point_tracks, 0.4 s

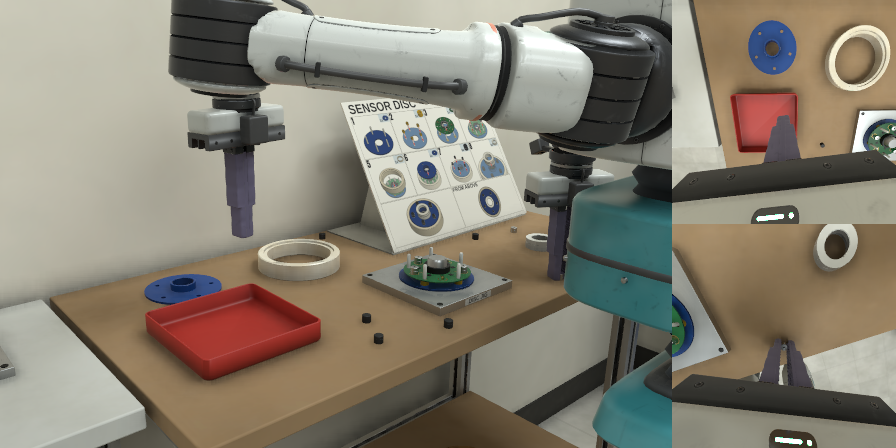R 372 78 1072, 0 96 29, 98 -6 18, 12. L -131 5 903, 0 96 29, 68 -21 70, 0. Base. Camera 1236, 0 -96 -29
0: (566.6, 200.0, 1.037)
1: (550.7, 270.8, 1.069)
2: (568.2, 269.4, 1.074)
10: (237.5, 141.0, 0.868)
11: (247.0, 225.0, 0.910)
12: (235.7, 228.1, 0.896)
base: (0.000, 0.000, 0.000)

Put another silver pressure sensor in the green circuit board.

0: (567.0, 181.3, 1.027)
1: (554.1, 253.1, 1.060)
2: (565.3, 252.3, 1.063)
